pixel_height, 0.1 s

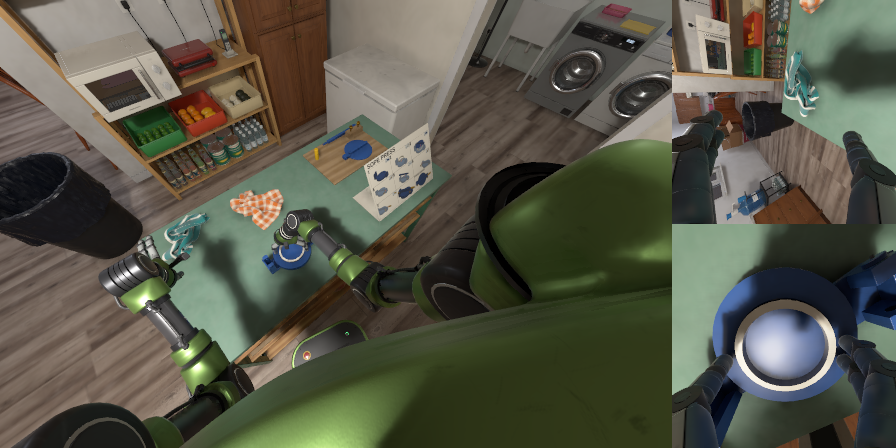R -194 897 386, 0 100 -1, 98 0 19, 115, tips 0 -66 146, 12 67 146, -12 66 147. L -543 670 256, -53 58 62, 37 82 -44, 126, tips 0 75 145, 12 -74 147, -12 -74 147. Base. Camera 945, 0 87 50, 100 0 0

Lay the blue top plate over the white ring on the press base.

R290246074500500499511t500491500i500507500m500508500 L163258275i500500500m500500500 B500500500
